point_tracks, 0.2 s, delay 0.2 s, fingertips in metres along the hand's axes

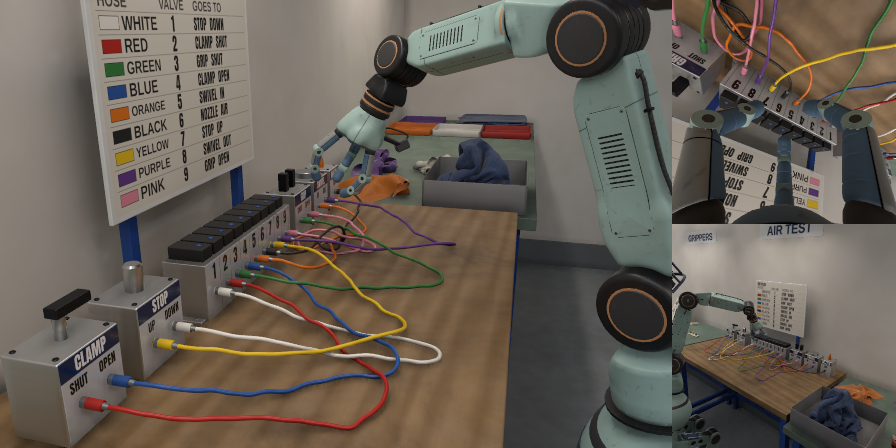R -4 -83 1154, -47 80 38, -23 30 -93, 52, tips 0 -34 146, 29 17 146, -29 17 146. Base. Camera 461, -1 -95 -30
0: (364.0, 125.0, 1.109)
1: (337.2, 174.9, 1.187)
2: (328.5, 183.8, 1.121)
3 thumb: (0.000, -0.034, 0.146)
4 index: (0.029, 0.017, 0.146)
5 middle: (-0.029, 0.017, 0.146)
base: (0.000, 0.000, 0.000)

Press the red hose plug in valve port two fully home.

0: (363.9, 125.1, 1.109)
1: (336.0, 176.2, 1.179)
2: (329.6, 182.7, 1.130)
4 index: (0.015, 0.009, 0.148)
5 middle: (-0.016, 0.009, 0.149)
